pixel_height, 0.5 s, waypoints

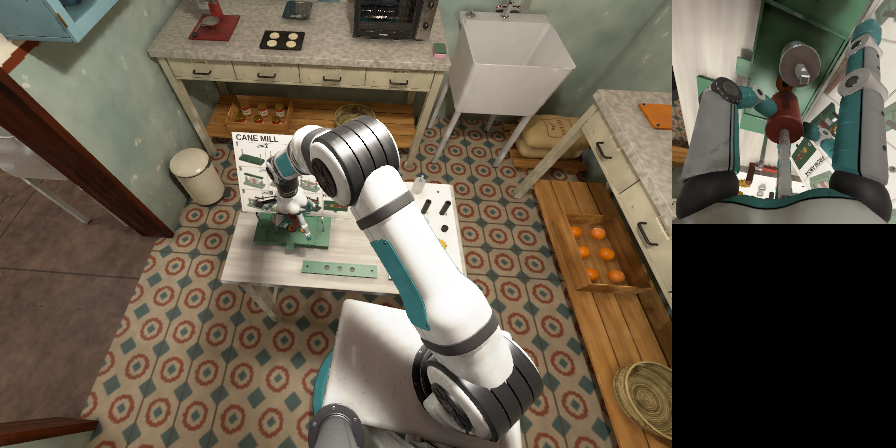R -139 837 506, 0 100 0, 62 0 78, 36, tips 0 -26 132, 100 -32 140, 15 22 133, -15 21 133, -89 -29 145. Base. Camera 925, 0 87 50, 100 0 0

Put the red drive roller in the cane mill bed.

R294217080501500501485t500511492i501500499m492491493r508491493l500500500 B501499500
